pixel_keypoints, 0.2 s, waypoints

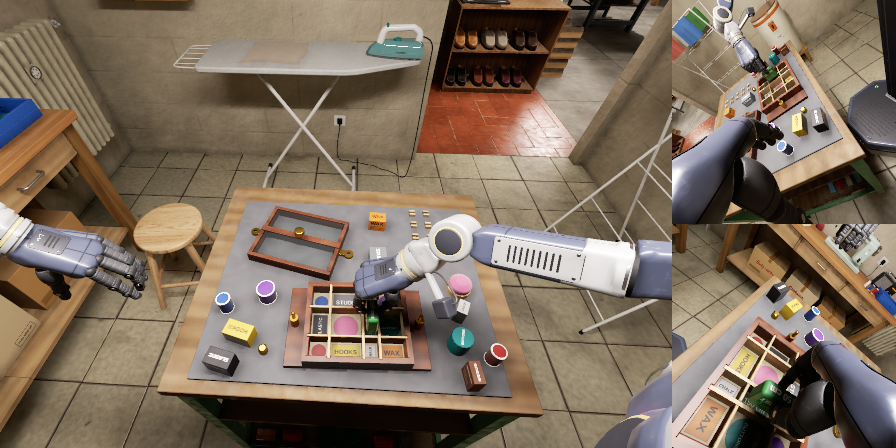R 72 170 648, 0 68 74, -100 -1 2, 9, tips 15 30 124, 16 63 125, 7 45 63, -10 42 56, -22 41 51. L -397 115 550, 0 67 74, -100 4 -4, 96, tips 15 12 123, 21 -106 124, 4 -106 125, -13 -107 122, -28 -104 102. Base. Camera 696, 0 -67 -74

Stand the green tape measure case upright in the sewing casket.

R540579505540629505530627505t501512496i502488496m500500500r500500500l501499501 L220535500 B500500500
